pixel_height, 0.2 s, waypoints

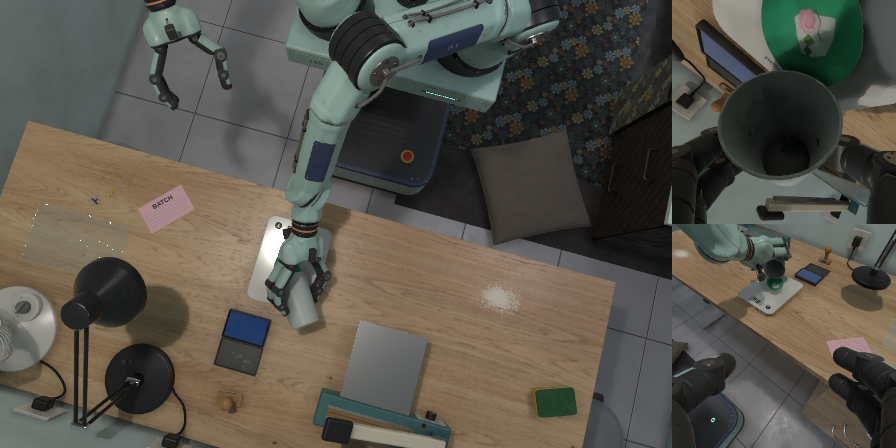R -298 1059 434, 24 67 -70, -94 0 -33, 99, tips 0 -62 177, 15 60 178, -15 60 178. L -84 1204 -27, -11 50 -86, 80 56 23, 66, tips 0 45 177, 15 -43 178, -15 -43 178. Camera 1292, 1 99 13, 100 -1 0

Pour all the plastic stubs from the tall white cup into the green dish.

R197089234t500500500i500500500m500500500 L296298090496500498485t500487498i500509499m500510499
